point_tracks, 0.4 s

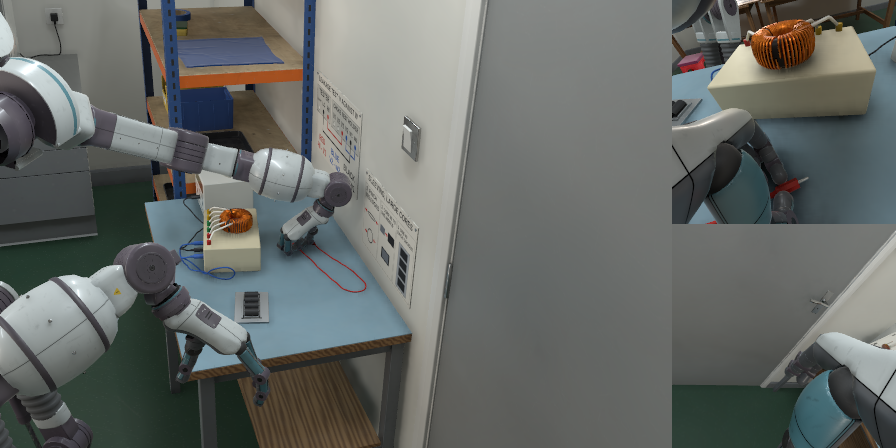R -196 272 1300, -4 88 48, 97 15 -19, 119, tips 21 -14 152, 30 130 154, 6 130 154. L -122 79 2293, -8 68 73, 84 -35 42, 3, tips 24 -37 133, 28 -68 135, 8 -54 93. Base. Camera 1974, 4 -88 -48
0: (218.5, 324.6, 1.242)
1: (183.3, 373.4, 1.313)
2: (259.3, 389.0, 1.286)
3: (0.021, -0.014, 0.152)
4: (0.030, 0.130, 0.154)
5: (0.006, 0.130, 0.154)
10: (296.6, 221.9, 2.206)
11: (298.1, 247.5, 2.298)
12: (291.5, 250.4, 2.288)
13: (0.024, -0.037, 0.133)
14: (0.028, -0.068, 0.135)
15: (0.008, -0.054, 0.093)
base: (0.000, 0.000, 0.000)

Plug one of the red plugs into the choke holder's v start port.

0: (219.0, 324.3, 1.242)
1: (183.7, 373.2, 1.314)
2: (259.6, 388.8, 1.287)
3: (0.021, -0.013, 0.152)
5: (0.006, 0.130, 0.155)
10: (296.7, 222.7, 2.208)
11: (297.8, 248.5, 2.299)
12: (292.2, 250.9, 2.291)
13: (0.024, -0.044, 0.132)
14: (0.028, -0.065, 0.134)
15: (0.008, -0.054, 0.090)
